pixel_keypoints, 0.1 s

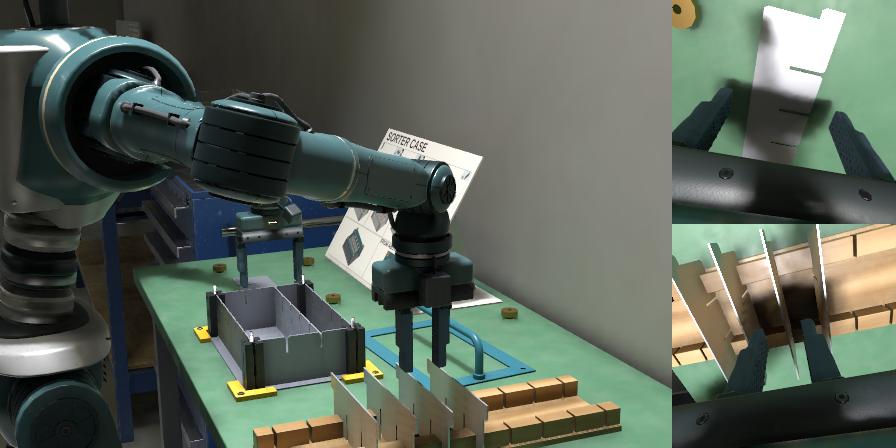R 103 160 1135, 2 97 23, 94 -10 32, 32. L -117 96 1719, 2 97 23, -94 10 -32, 90. Base. Camera 529, -3 -97 -23

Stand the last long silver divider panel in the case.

R585554500565703500605693500 L432490501405592501463580501 B500500500
